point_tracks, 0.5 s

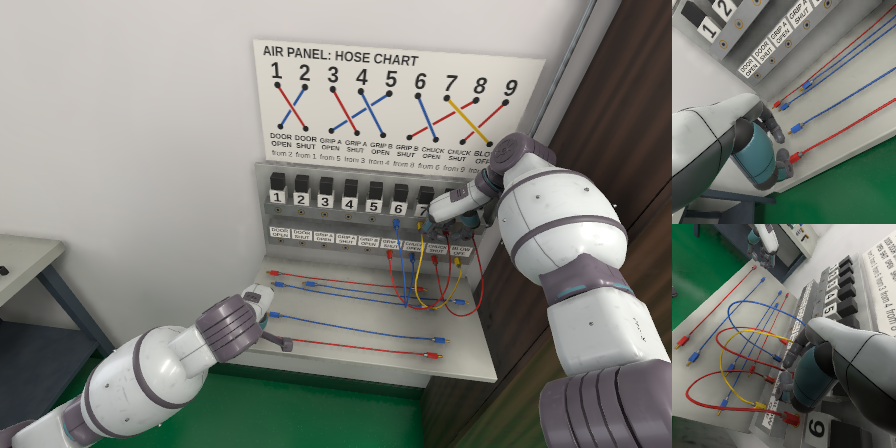R 274 37 761, 19 65 74, -96 -3 27, 0, tips 24 44 133, 27 73 136, 9 55 93. L -190 243 747, -20 68 70, -7 70 -71, 3, tips 24 -42 133, 26 -75 136, 9 -54 92. Base. Camera 708, 4 -78 -63
0: (450.6, 204.2, 0.673)
1: (450.6, 238.0, 0.759)
2: (442.0, 237.7, 0.764)
3: (0.024, 0.044, 0.133)
4: (0.027, 0.073, 0.136)
5: (0.009, 0.055, 0.093)
10: (257.8, 298.1, 0.663)
11: (255.5, 328.0, 0.739)
12: (257.8, 319.2, 0.755)
13: (0.024, -0.042, 0.133)
14: (0.026, -0.075, 0.136)
15: (0.009, -0.054, 0.092)
base: (0.000, 0.000, 0.000)

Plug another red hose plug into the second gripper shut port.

0: (450.6, 203.1, 0.676)
1: (450.1, 237.3, 0.761)
2: (441.5, 237.0, 0.767)
3: (0.024, 0.050, 0.133)
4: (0.027, 0.065, 0.136)
5: (0.009, 0.055, 0.092)
10: (257.8, 298.0, 0.663)
11: (255.5, 328.0, 0.739)
12: (257.9, 319.0, 0.755)
base: (0.000, 0.000, 0.001)
